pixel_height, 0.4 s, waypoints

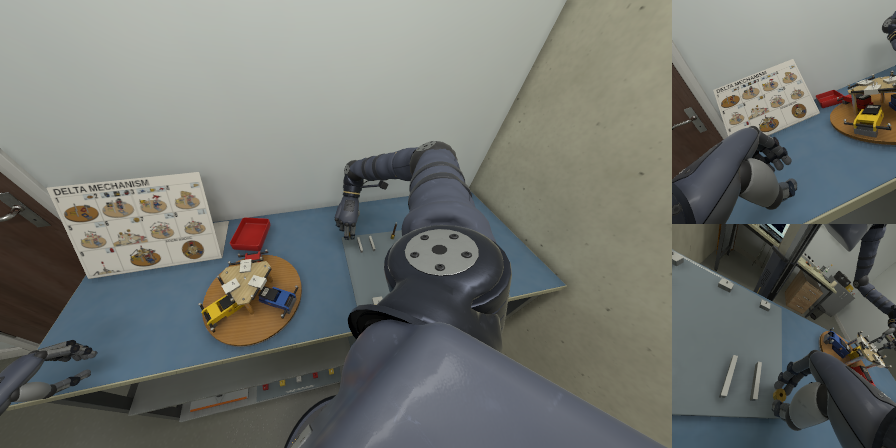R 54 611 548, 0 100 0, -23 0 -97, 12, tips 15 34 124, 24 61 126, 6 61 125, -10 41 58, -22 40 53. L -545 560 120, 27 88 38, 19 34 -92, 20, tips 15 -30 124, 21 -64 126, 4 -64 125, -12 -65 122, -27 -67 110. Base. Head -55 46. Camera 661, 0 72 70, 100 0 0

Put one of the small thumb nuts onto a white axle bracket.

R334226117500479500488t502514496i498491497m500494498r500501498l500501498 L083364101500500500499t500500500i500500500m500500500r500499500l500499500 B500500500
